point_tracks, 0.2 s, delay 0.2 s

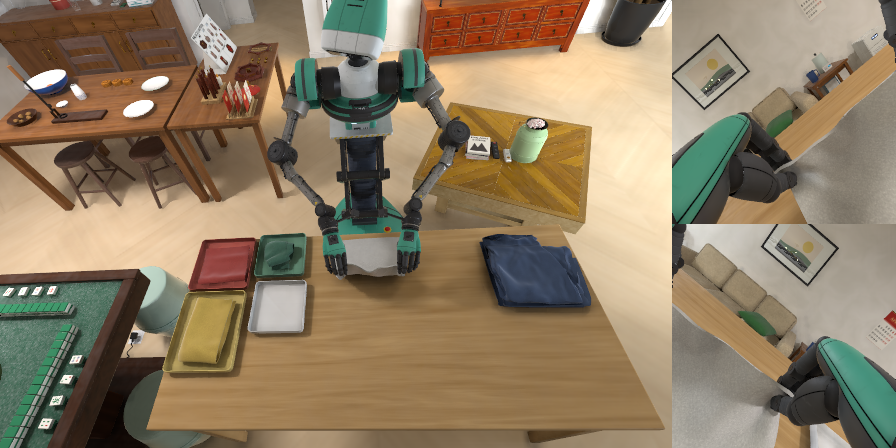R 27 164 1132, 19 92 35, 13 33 -93, 0, tips 15 37 125, 20 51 126, 4 49 127, -12 47 122, -28 49 110. L 224 155 1119, -3 93 37, 23 -35 91, 0, tips 14 -37 125, 18 -54 126, 4 -51 126, -12 -47 122, -28 -49 109. Base. Camera 1108, -9 -61 -79
0: (336.3, 239.1, 1.089)
1: (342.2, 268.7, 1.141)
2: (343.1, 271.4, 1.122)
3: (0.015, 0.037, 0.125)
4: (0.020, 0.051, 0.126)
5: (0.004, 0.049, 0.127)
6: (-0.012, 0.047, 0.122)
7: (-0.028, 0.049, 0.110)
10: (403.8, 236.2, 1.075)
11: (400.0, 266.7, 1.128)
12: (399.7, 269.4, 1.110)
13: (0.014, -0.037, 0.125)
14: (0.018, -0.054, 0.126)
15: (0.004, -0.051, 0.126)
16: (-0.012, -0.047, 0.122)
17: (-0.028, -0.049, 0.109)
base: (0.000, 0.000, 0.000)

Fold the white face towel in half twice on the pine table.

0: (336.6, 240.5, 1.090)
1: (342.5, 270.2, 1.141)
2: (343.4, 272.9, 1.122)
3: (0.017, 0.062, 0.115)
4: (0.020, 0.039, 0.121)
5: (0.005, 0.041, 0.123)
6: (-0.012, 0.047, 0.121)
7: (-0.028, 0.050, 0.110)
10: (403.8, 237.9, 1.074)
11: (400.0, 268.5, 1.127)
12: (399.7, 271.2, 1.108)
13: (0.018, -0.061, 0.116)
14: (0.019, -0.037, 0.120)
15: (0.005, -0.044, 0.122)
17: (-0.027, -0.049, 0.109)
